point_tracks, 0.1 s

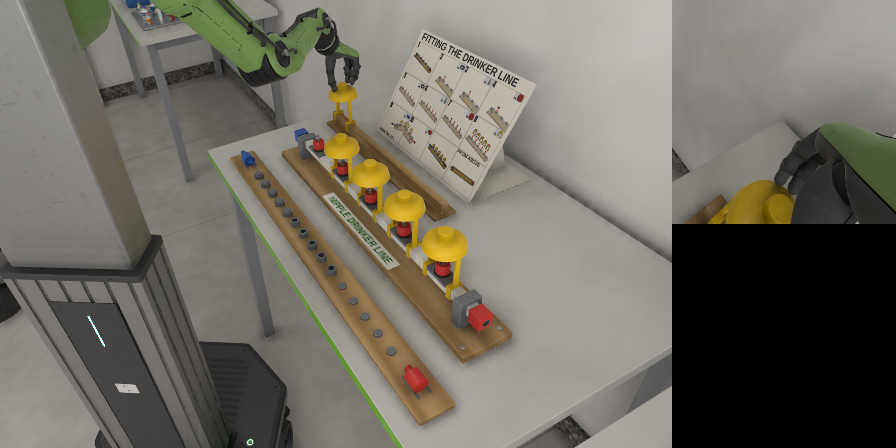R 17 -390 1485, 6 76 64, 69 -50 53, 44, tips 15 17 124, 24 76 125, 6 76 125, -10 40 66. Base. Camera 786, -7 -77 -63
0: (338.7, 39.5, 1.408)
1: (333.2, 86.4, 1.468)
2: (349.1, 78.0, 1.501)
3: (0.015, 0.017, 0.124)
4: (0.024, 0.076, 0.125)
5: (0.006, 0.076, 0.125)
6: (-0.010, 0.040, 0.066)
base: (0.000, 0.000, 0.000)

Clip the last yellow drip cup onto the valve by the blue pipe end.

0: (338.7, 39.4, 1.408)
1: (334.3, 85.7, 1.470)
2: (347.9, 78.6, 1.499)
3: (0.015, 0.022, 0.124)
4: (0.024, 0.071, 0.125)
5: (0.006, 0.071, 0.125)
6: (-0.010, 0.041, 0.065)
